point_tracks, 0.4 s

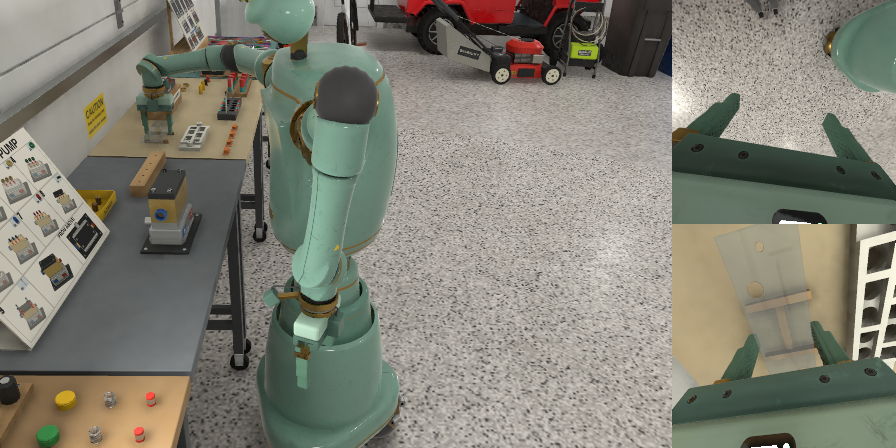R -601 -318 1929, -4 87 49, 100 2 5, 67. L -36 252 1056, -4 87 49, 35 -44 83, 110. Base. Camera 1567, 4 -87 -49
0: (153.4, 94.3, 1.870)
1: (144.4, 128.7, 1.927)
2: (170.6, 129.4, 1.931)
10: (317.1, 306.8, 0.998)
11: (327.9, 337.3, 1.110)
12: (301.5, 382.3, 1.003)
base: (0.000, 0.000, 0.000)

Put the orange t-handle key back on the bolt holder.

0: (153.3, 92.0, 1.866)
1: (145.2, 126.5, 1.923)
2: (169.7, 127.2, 1.927)
10: (317.1, 307.0, 0.998)
11: (327.9, 337.4, 1.110)
12: (301.5, 382.4, 1.003)
